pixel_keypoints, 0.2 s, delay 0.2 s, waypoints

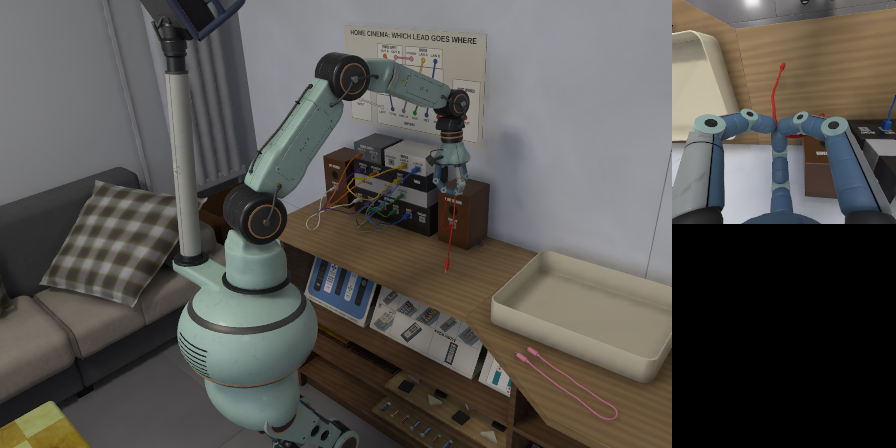R 328 -85 1588, 10 94 33, -18 -31 93, 5, tips 0 -19 133, 5 -2 134, -6 -3 134. Base. Camera 923, -7 -89 -45

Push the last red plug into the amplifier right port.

R615391500619455498614451503t500500500i486498491m514499491 B500500500
